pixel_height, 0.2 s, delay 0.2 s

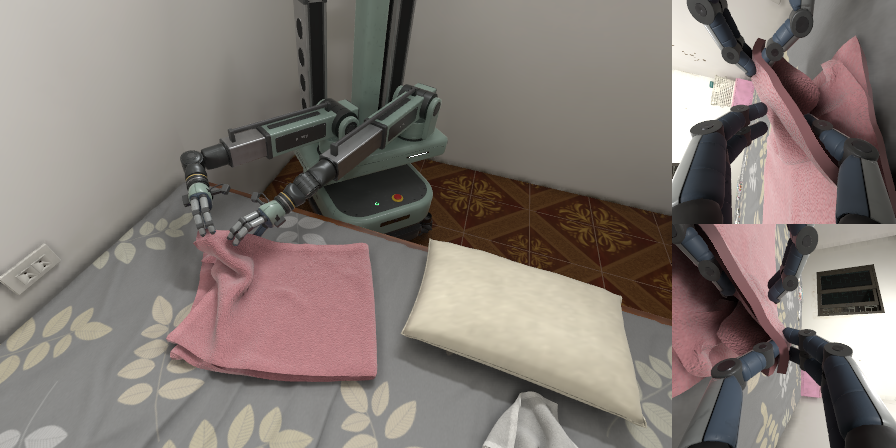R -325 649 583, 36 21 -91, 2 -98 -22, 0, tips 0 -8 146, 12 6 147, -12 7 147. L -253 685 580, -71 25 -65, 2 94 35, 35, tips 0 27 146, 12 -26 147, -12 -26 147. Camera 775, 1 73 69, 100 -1 0

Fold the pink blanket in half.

R207230127500500500500t500511495i500491496m500492497 L235242090500500500503t500502500i500498500m500498500
